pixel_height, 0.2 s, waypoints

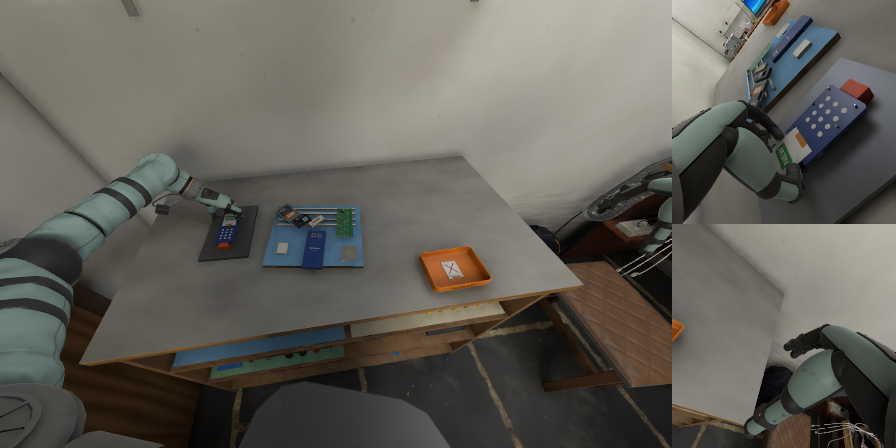R 482 293 248, 0 100 0, 15 0 99, 81, tips 13 -10 103, 18 89 104, 3 90 105. L -322 487 447, 5 100 1, -100 5 -7, 20, tips 13 -16 91, 14 -62 92, 5 -37 54. Base. Head 8 41. Camera 510, -1 75 66, 100 2 0

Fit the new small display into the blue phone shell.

R625223218 L230220022493500499486t500498499i500505498m500500501 B500500500
